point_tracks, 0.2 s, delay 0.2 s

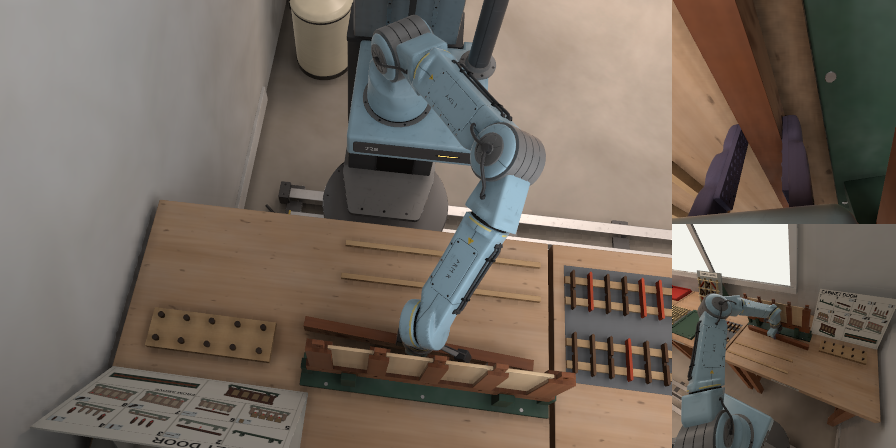R 164 260 1257, 2 42 91, -20 89 -41, 30. Base. Camera 1287, -2 -41 -91
0: (419.9, 333.4, 1.148)
1: (415.5, 336.3, 1.267)
2: (412.1, 359.6, 1.247)
base: (0.000, 0.000, 0.000)

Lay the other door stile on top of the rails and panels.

0: (419.8, 333.4, 1.148)
1: (414.4, 343.2, 1.261)
2: (413.0, 352.6, 1.253)
